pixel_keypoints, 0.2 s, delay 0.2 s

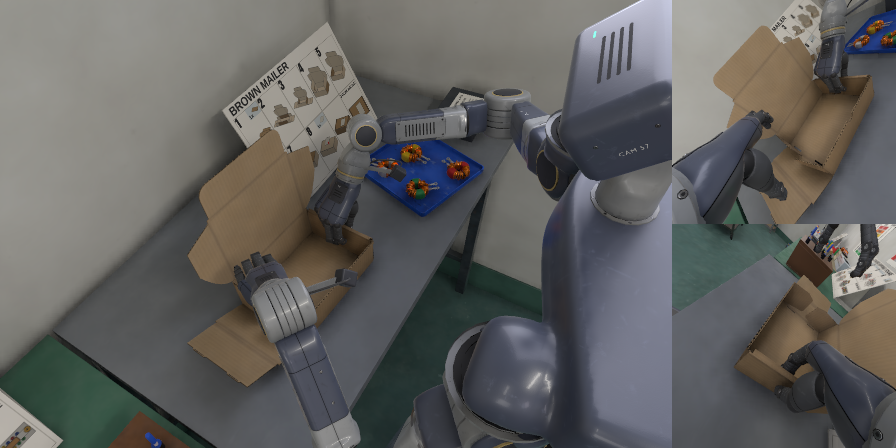R 18 25 1139, 8 62 78, -60 66 -46, 3, tips 14 39 123, 21 57 124, 9 57 123, -10 44 55, -23 41 51. L -96 140 891, 1 58 81, 41 74 -53, 96, tips -9 -11 123, 17 -131 106, 5 -126 110, -12 -131 104, -31 -125 84. Base. Camera 922, -6 -66 -75

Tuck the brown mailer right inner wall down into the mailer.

R506459513512508511508516513t508537479i499485493m496484491r500500501l500500500 L436567500456662500432579500t500500500i498500499m502501500r500500500l500500500 B500500500
